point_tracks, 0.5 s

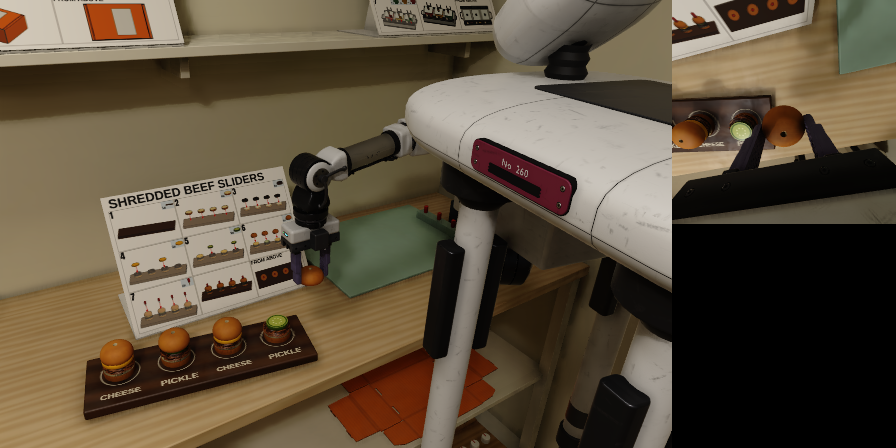R -53 103 1039, -2 90 44, 84 -22 49, 54. Base. Camera 673, 2 -90 -43
0: (309.7, 220.7, 0.987)
1: (294.2, 277.1, 1.021)
2: (324.6, 267.7, 1.057)
base: (0.000, 0.000, 0.000)

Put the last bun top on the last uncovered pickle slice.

0: (275.0, 243.4, 0.933)
1: (260.5, 302.2, 0.966)
2: (292.5, 291.9, 1.002)
